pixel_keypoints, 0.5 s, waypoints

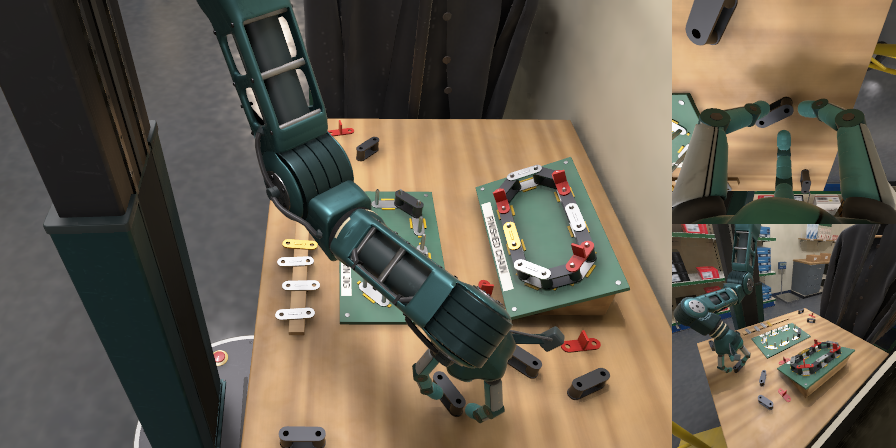R 162 219 780, -1 71 71, -51 61 -61, 40, tips 0 -28 152, 24 14 152, -24 14 153. Base. Camera 752, 1 -71 -70

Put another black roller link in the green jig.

R636677504630726505611783502t500500501i501500501m500500500 B500500500
